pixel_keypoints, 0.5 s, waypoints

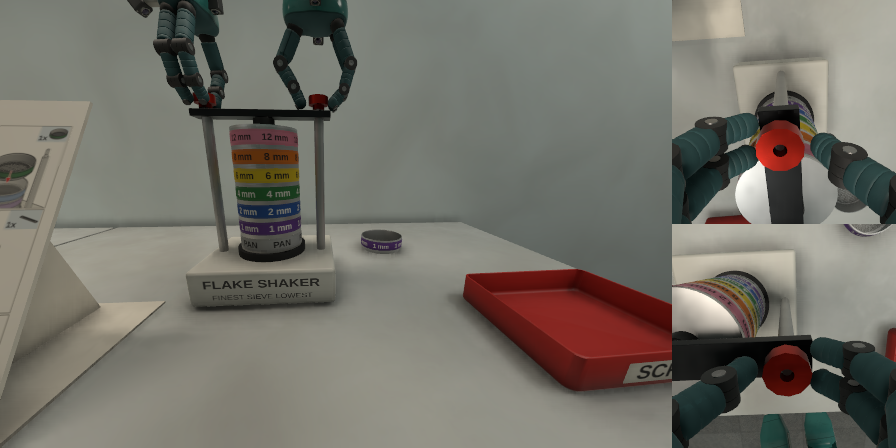R -29 -191 344, 0 97 25, 100 -2 7, 33, tips 0 -26 145, 12 25 146, -12 24 147. L -195 -190 335, 2 97 26, 5 -26 96, 33, tips 0 26 145, 12 -24 147, -12 -24 147. Base. Head -16 14. Camera 200, 0 -97 -25

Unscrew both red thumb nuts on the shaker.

R479170500467311500493312500t500505500i500493500m500497500 L354162501376314483360303521t500492500i500505499m500504499 B500500500 E501500
